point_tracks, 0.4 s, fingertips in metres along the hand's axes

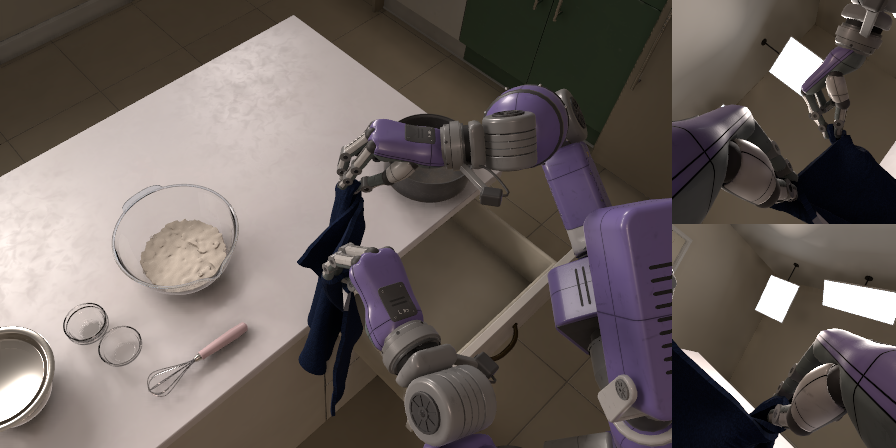R 20 -59 888, -66 46 59, -75 -49 -45, 1, tips 16 36 125, 20 53 126, 4 51 126, -10 43 55. L 16 57 789, -50 -9 86, 13 97 18, 0, tips 14 -38 125, 20 -50 125, 3 -49 126, -12 -47 122. Camera 2047, 0 -57 -82
0: (411.8, 134.2, 0.817)
1: (354.4, 185.0, 0.893)
2: (343.5, 177.3, 0.883)
3 thumb: (0.016, 0.036, 0.125)
4 index: (0.020, 0.053, 0.126)
5 middle: (0.004, 0.051, 0.126)
6 ring: (-0.010, 0.043, 0.055)
10: (404.9, 285.9, 0.685)
11: (348.8, 276.7, 0.791)
12: (346.6, 261.2, 0.787)
13 thumb: (0.014, -0.038, 0.125)
14 index: (0.020, -0.050, 0.125)
15 middle: (0.003, -0.049, 0.126)
16 ring: (-0.012, -0.047, 0.122)

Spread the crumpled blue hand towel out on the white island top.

0: (400.8, 148.1, 0.824)
1: (348.9, 202.2, 0.899)
2: (337.8, 196.1, 0.890)
3 thumb: (0.018, 0.065, 0.112)
4 index: (0.019, 0.037, 0.120)
5 middle: (0.005, 0.039, 0.119)
6 ring: (-0.010, 0.044, 0.055)
10: (389.8, 259.0, 0.624)
11: (336.4, 242.8, 0.732)
12: (332.4, 226.6, 0.726)
13 thumb: (0.018, -0.068, 0.112)
14 index: (0.019, -0.033, 0.118)
15 middle: (0.005, -0.041, 0.121)
16 ring: (-0.012, -0.048, 0.122)
